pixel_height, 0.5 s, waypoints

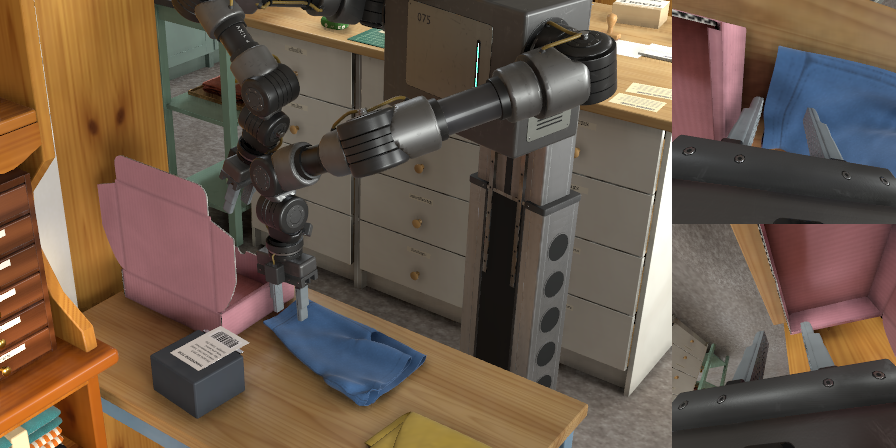R -196 935 1828, -30 93 23, -62 0 -79, 40. L -89 1079 1659, 5 100 -4, 78 -6 -62, 50. Base. Camera 1109, 0 47 88, 100 0 0

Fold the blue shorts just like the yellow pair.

L289314016500500500500 B500500500
